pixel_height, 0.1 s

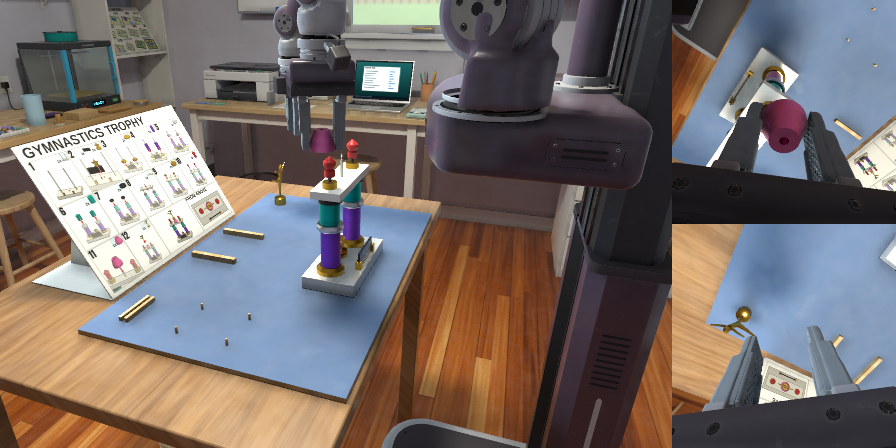R -91 244 1111, 0 100 0, 36 0 -93, 44. L -22 187 752, -1 100 -1, -99 -1 -11, 41. Base. Camera 471, 0 40 92, 100 0 0

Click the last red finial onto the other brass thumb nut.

R291129215501482501500 L329133286501484499490 B500500500
